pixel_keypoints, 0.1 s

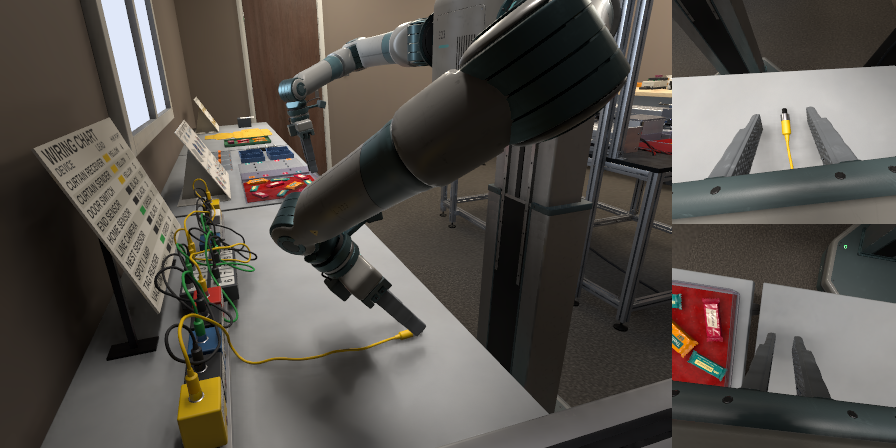R -79 -190 1384, 22 89 40, 27 34 -90, 24. L 116 154 689, 64 60 49, 37 32 -87, 63. Base. Camera 447, -6 -93 -36

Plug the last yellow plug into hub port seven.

R467364500 L524595513574661531560637491 B500500500
